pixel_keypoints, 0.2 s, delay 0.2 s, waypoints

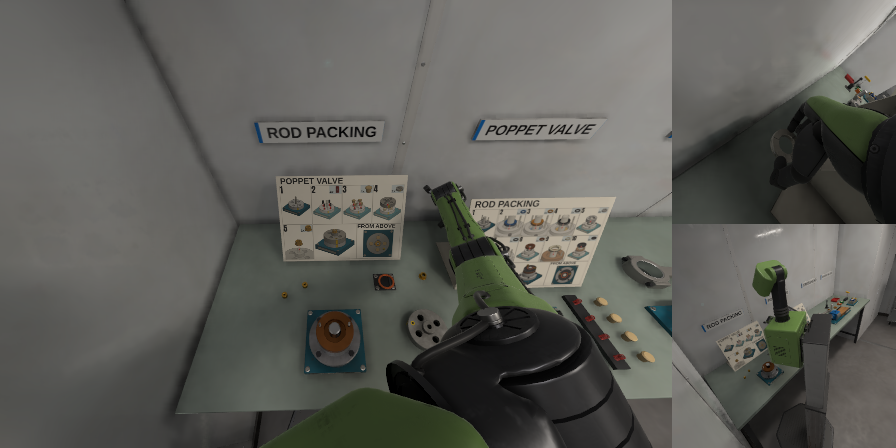R 441 3 866, 5 68 73, 94 -28 20, 28, tips 16 18 107, 16 77 108, 6 45 63, -10 43 56. Base. Head -26 49. Camera 697, 0 -66 -75

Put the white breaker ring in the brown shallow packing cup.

R628451457613490464620486461t501519494i503480493m500500500r500500500
